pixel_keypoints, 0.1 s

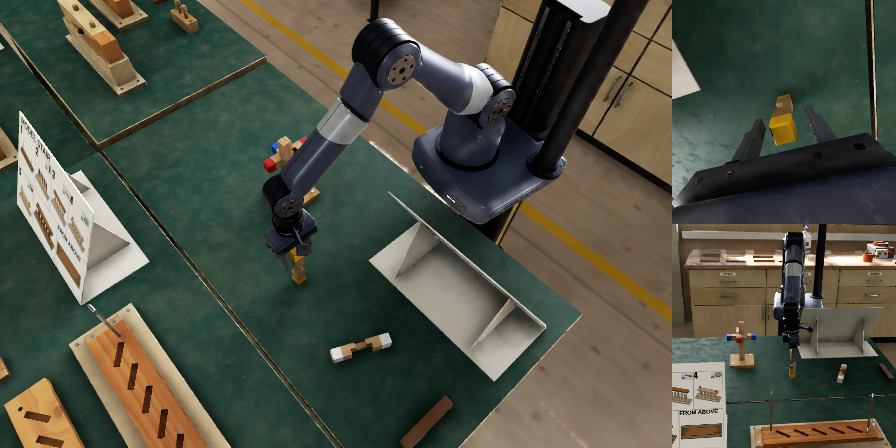R -95 79 1162, 6 61 79, -76 54 -36, 58. Base. Camera 1902, 0 -56 -83

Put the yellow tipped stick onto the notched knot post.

R458510492472535499447562499 B500500500
